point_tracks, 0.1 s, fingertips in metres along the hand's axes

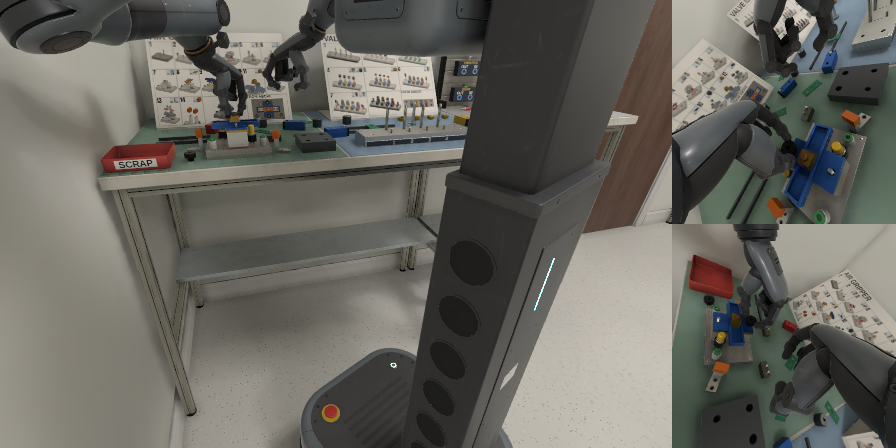R -120 -338 860, -2 88 48, -92 -21 34, 21, tips 17 21 108, 26 72 109, 6 44 75, -13 40 67. L -254 -278 836, 0 88 47, -32 45 -84, 8, tips 16 -31 123, 25 -67 124, 6 -44 65, -13 -41 57. Base. Camera 1104, 1 -88 -48
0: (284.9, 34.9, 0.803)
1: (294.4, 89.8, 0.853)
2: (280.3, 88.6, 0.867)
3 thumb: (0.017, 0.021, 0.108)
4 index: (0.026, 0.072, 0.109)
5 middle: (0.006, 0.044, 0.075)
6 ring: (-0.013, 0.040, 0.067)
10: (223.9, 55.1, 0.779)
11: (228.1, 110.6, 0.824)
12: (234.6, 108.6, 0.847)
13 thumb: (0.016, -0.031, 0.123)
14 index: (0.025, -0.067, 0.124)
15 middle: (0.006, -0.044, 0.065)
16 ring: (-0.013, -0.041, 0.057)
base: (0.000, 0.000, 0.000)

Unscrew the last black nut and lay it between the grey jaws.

0: (284.9, 34.8, 0.802)
1: (294.3, 89.7, 0.853)
2: (280.4, 88.6, 0.867)
10: (223.9, 54.8, 0.779)
11: (228.9, 110.0, 0.827)
12: (233.6, 108.7, 0.844)
13 thumb: (0.017, -0.034, 0.122)
14 index: (0.025, -0.064, 0.123)
15 middle: (0.006, -0.045, 0.064)
